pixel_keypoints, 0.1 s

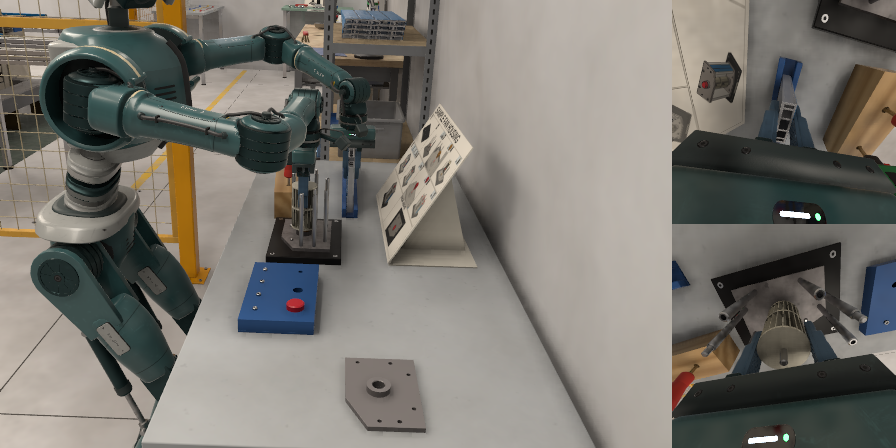R -71 -59 1375, -4 92 39, -2 39 -92, 55. L 39 -128 1577, -3 92 38, -100 -4 1, 16. Base. Camera 1390, 4 -92 -39

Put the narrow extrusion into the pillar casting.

R468380500468448505466470495 L516354500510423500518424500 B500500500
